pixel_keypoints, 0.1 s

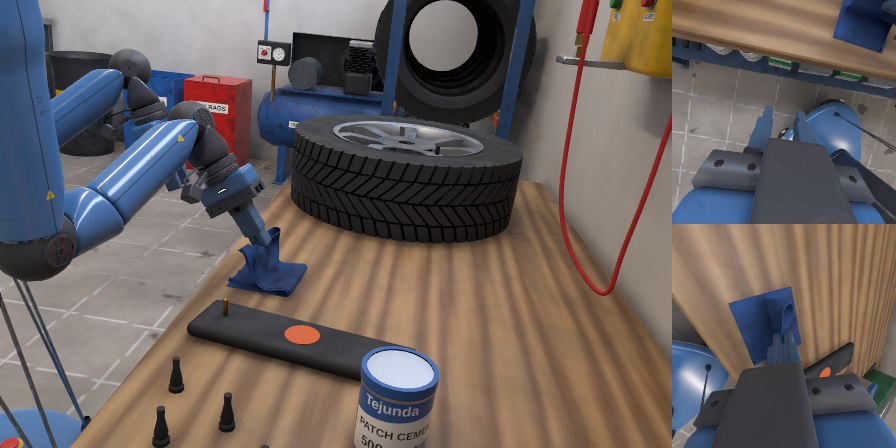R -129 27 997, 48 85 24, 86 -38 -35, 3. L -311 -84 1142, 32 91 28, -14 34 -93, 32. Camera 454, 9 -93 -35

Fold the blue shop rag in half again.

R405423490431521492445512491 L317348500
